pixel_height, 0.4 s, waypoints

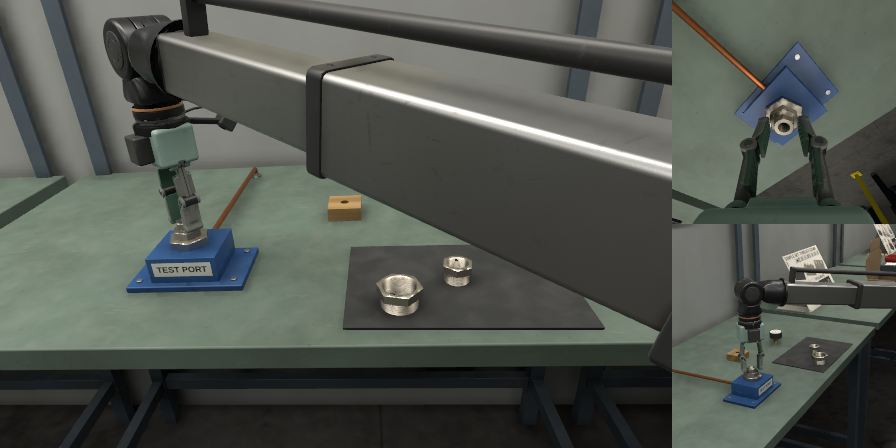R -236 260 586, 0 100 0, 69 0 -73, 37. Base. Camera 354, -3 44 90, 100 6 0

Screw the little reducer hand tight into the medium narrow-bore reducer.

R183215094500375500500 B500500500
